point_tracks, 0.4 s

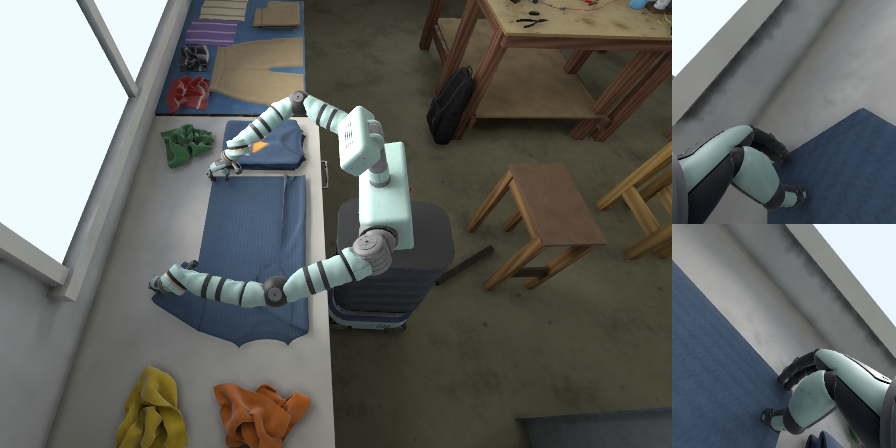R -479 -186 1398, -10 53 84, -99 1 -12, 35, tips 13 16 104, 18 64 105, 3 64 105. L -568 222 1136, -10 52 85, 98 22 -2, 36, tips 12 -15 104, 18 -64 105, 4 -64 106. Base. Camera 1932, 6 -53 -85
0: (213.5, 158.3, 1.297)
1: (226.4, 178.3, 1.402)
2: (212.6, 178.2, 1.395)
3: (0.013, 0.016, 0.104)
4: (0.018, 0.064, 0.105)
5: (0.003, 0.064, 0.105)
10: (153.8, 274.9, 1.034)
11: (174.6, 290.7, 1.135)
12: (158.5, 287.0, 1.137)
13: (0.012, -0.015, 0.104)
14: (0.018, -0.064, 0.105)
15: (0.004, -0.064, 0.106)
base: (0.000, 0.000, 0.000)

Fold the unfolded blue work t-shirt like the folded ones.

0: (213.7, 159.0, 1.301)
1: (226.6, 179.0, 1.405)
2: (212.7, 178.8, 1.399)
3: (0.013, 0.015, 0.104)
5: (0.004, 0.064, 0.105)
10: (154.3, 275.7, 1.038)
11: (175.0, 291.4, 1.139)
12: (159.0, 287.7, 1.140)
13: (0.013, -0.016, 0.105)
14: (0.018, -0.063, 0.106)
15: (0.004, -0.063, 0.105)
